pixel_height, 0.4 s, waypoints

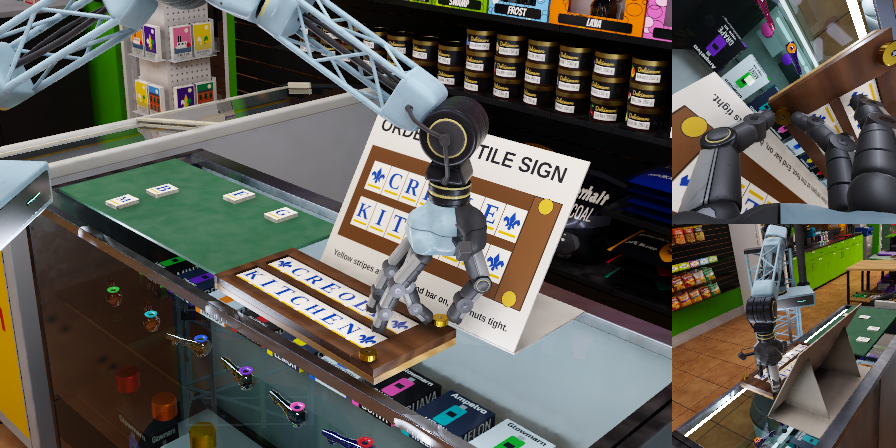R 159 625 1157, -2 100 0, -100 -2 -9, 20, tips 0 -24 176, 30 95 176, 0 19 178, -30 95 176. Camera 678, 0 39 92, 100 -1 0

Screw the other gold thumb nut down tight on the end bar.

R439307056500416500507t500496500i500500500m500504500r500500500
